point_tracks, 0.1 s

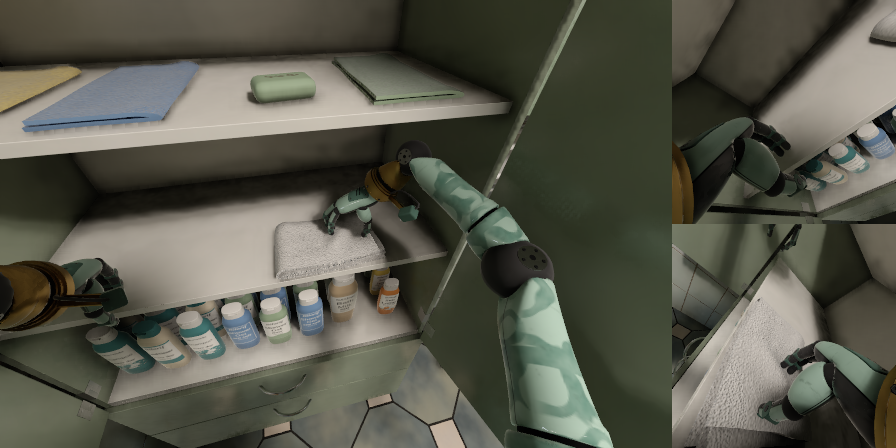R 28 15 547, 1 69 73, -99 -10 11, 56, tips 14 9 105, 18 77 106, 3 78 105. L -322 116 374, -7 72 69, 45 64 -62, 38, tips 13 -14 105, 18 -64 106, 4 -65 105. Camera 1331, 0 -74 -67
0: (350.3, 184.6, 0.460)
1: (366.5, 231.8, 0.543)
2: (330.8, 228.0, 0.551)
3: (0.014, 0.009, 0.105)
4: (0.018, 0.077, 0.106)
5: (0.003, 0.078, 0.105)
10: (55.3, 249.9, 0.291)
11: (110.0, 321.3, 0.356)
12: (113.4, 287.8, 0.392)
13: (0.013, -0.014, 0.105)
14: (0.018, -0.064, 0.106)
15: (0.004, -0.065, 0.105)

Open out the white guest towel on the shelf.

0: (363.5, 179.0, 0.454)
1: (375.0, 225.8, 0.541)
2: (343.8, 223.4, 0.546)
3: (0.013, 0.015, 0.105)
4: (0.018, 0.071, 0.106)
5: (0.003, 0.072, 0.105)
10: (55.2, 249.8, 0.292)
11: (109.9, 321.0, 0.357)
12: (113.3, 287.6, 0.393)
